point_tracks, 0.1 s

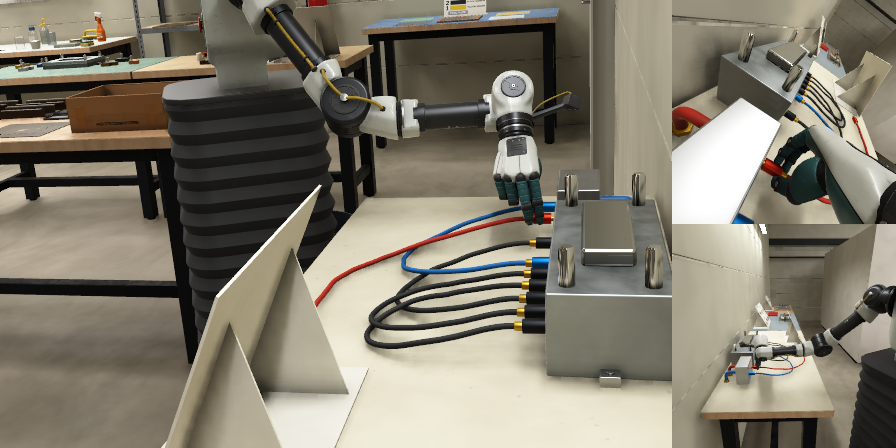R 342 -16 1532, 20 95 26, -24 30 -92, 11, tips 15 31 125, 24 59 125, 7 56 126, -10 43 56, -22 42 51. Base. Camera 521, -9 -95 -29
0: (522.9, 146.9, 1.501)
1: (533.2, 211.4, 1.546)
2: (532.5, 216.7, 1.518)
3: (0.015, 0.031, 0.125)
4: (0.024, 0.059, 0.125)
5: (0.007, 0.056, 0.126)
6: (-0.010, 0.043, 0.056)
7: (-0.022, 0.042, 0.051)
base: (0.000, 0.000, 0.000)

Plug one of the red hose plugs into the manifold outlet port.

0: (523.8, 146.2, 1.501)
1: (534.0, 211.6, 1.541)
2: (533.6, 215.0, 1.523)
3: (0.017, 0.055, 0.116)
4: (0.022, 0.047, 0.121)
5: (0.006, 0.045, 0.121)
6: (-0.010, 0.042, 0.056)
